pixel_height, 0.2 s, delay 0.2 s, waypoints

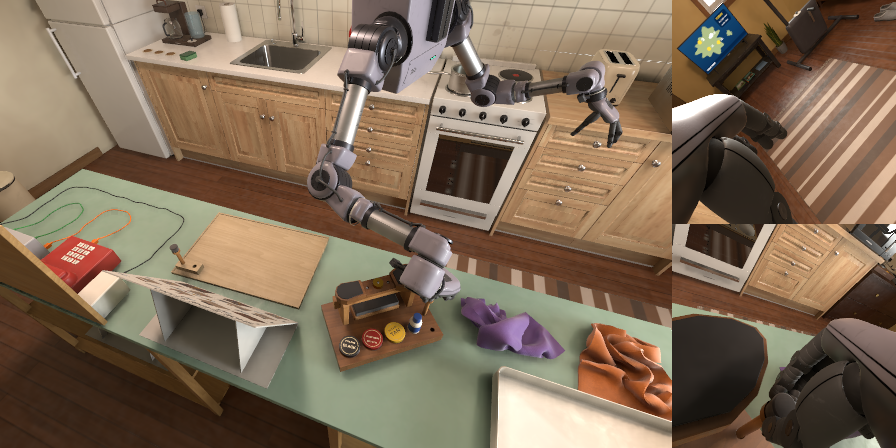R 245 761 464, -1 100 1, 80 0 60, 15, tips 15 29 124, 21 59 126, 5 59 126, -12 43 56, -28 40 51. L 920 636 1033, 0 100 0, -79 0 61, 96, tips 15 12 123, 26 -105 124, 5 -106 125, -16 -106 122, -40 -102 103. Base. Camera 892, -1 72 69, 100 1 0

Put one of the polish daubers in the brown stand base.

R429295127500501499485t502518495i499490497m500493497r500500500l500500500 L591137256 B500500500
